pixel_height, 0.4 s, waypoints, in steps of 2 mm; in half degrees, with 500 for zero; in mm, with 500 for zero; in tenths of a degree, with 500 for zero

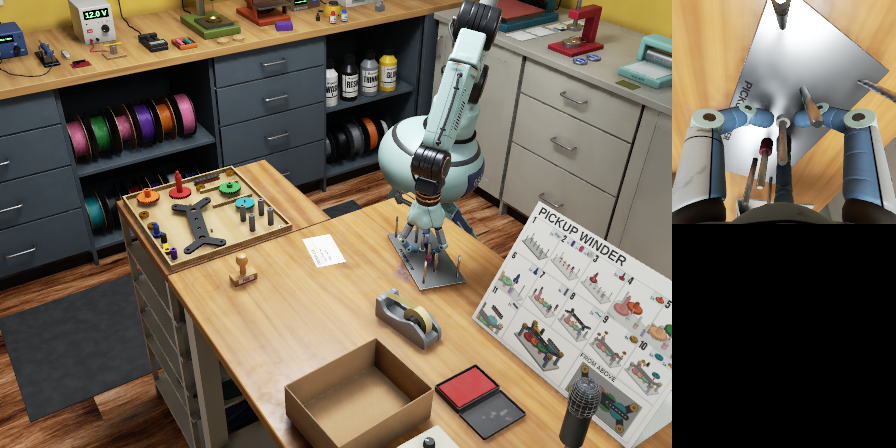R 229 1008 1372, 0 100 0, 97 0 26, 25, tips 0 -21 132, 18 10 132, -18 10 132. Base. Camera 1824, 0 56 83, 100 -1 0

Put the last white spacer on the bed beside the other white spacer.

R424224446500501500501i500500500m500500500
